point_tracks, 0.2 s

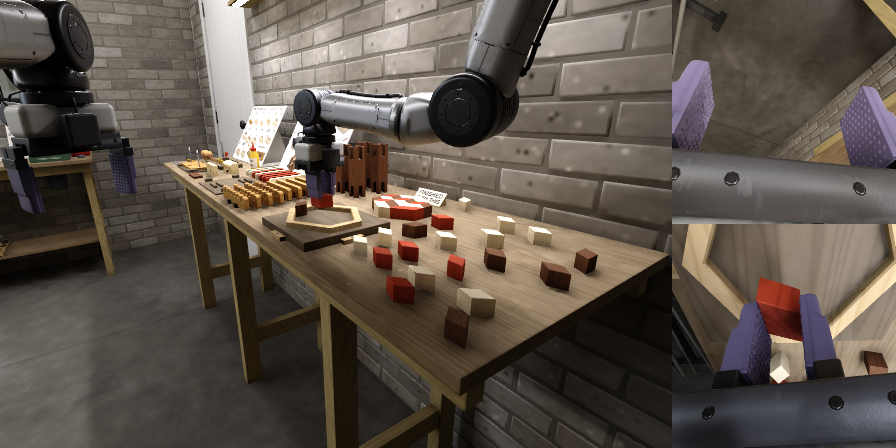R -32 -73 807, 3 95 31, 74 -23 63, 25. L -315 -40 460, 3 95 31, 57 -27 78, 94. Base. Camera 274, -3 -95 -31
0: (317.6, 133.1, 0.770)
1: (312.3, 191.4, 0.793)
2: (328.0, 187.8, 0.821)
10: (55.6, 88.3, 0.422)
11: (127.5, 182.4, 0.504)
12: (25.5, 201.6, 0.415)
base: (0.000, 0.000, 0.000)

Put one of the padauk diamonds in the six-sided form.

0: (315.4, 132.0, 0.812)
1: (315.2, 186.6, 0.842)
2: (320.9, 184.9, 0.856)
10: (55.6, 88.3, 0.422)
11: (127.4, 182.4, 0.504)
12: (25.5, 201.6, 0.415)
